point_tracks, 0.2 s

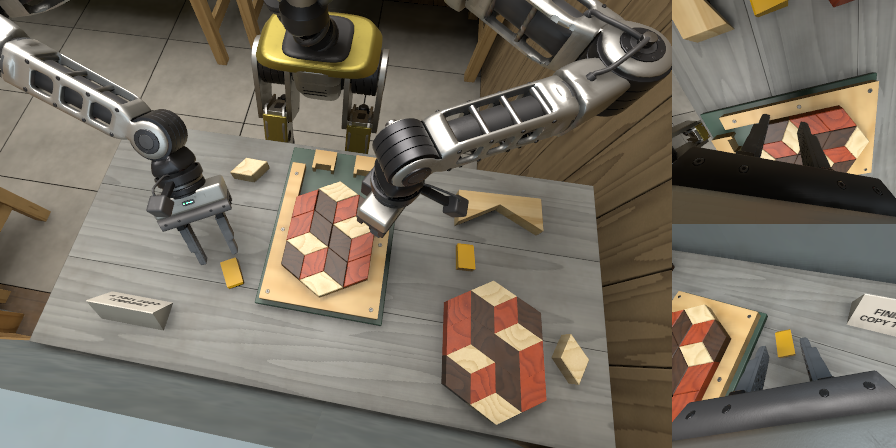R -205 47 601, 24 84 48, -94 32 -10, 44. L 84 -8 591, 2 35 94, -60 75 -27, 40. Base. Camera 641, -2 -35 -94
0: (185.4, 188.3, 0.543)
1: (234.3, 244.0, 0.604)
2: (198.0, 256.4, 0.597)
10: (393.7, 187.0, 0.478)
11: (374.1, 231.9, 0.583)
12: (393.9, 205.5, 0.599)
base: (0.000, 0.000, 0.000)

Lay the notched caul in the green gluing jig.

0: (186.6, 189.4, 0.546)
1: (235.2, 244.8, 0.607)
2: (199.0, 257.2, 0.600)
10: (436.4, 176.7, 0.484)
11: (412.2, 224.1, 0.587)
12: (426.0, 195.4, 0.605)
